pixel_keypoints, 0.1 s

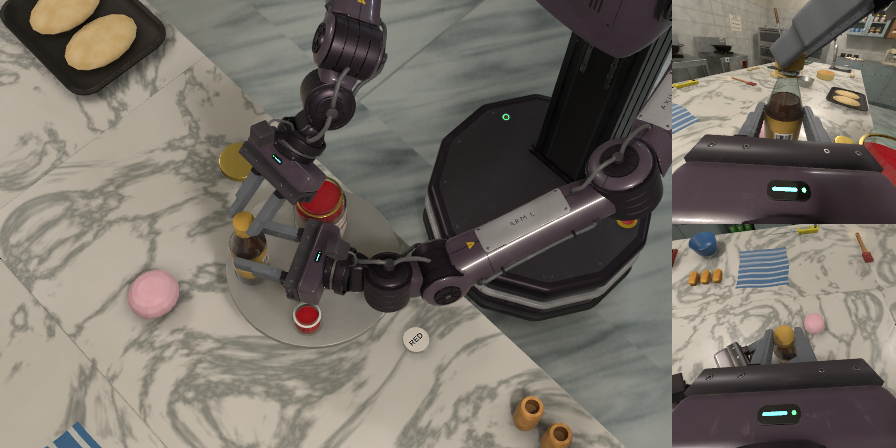R -124 -8 1469, -54 75 38, -68 -66 33, 29. L -124 30 1537, -94 -25 22, 32 -86 41, 53. Camera 1579, -1 -44 -90

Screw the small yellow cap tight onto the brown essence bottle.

R461398498424516498398467502 L492564500421505499406561501
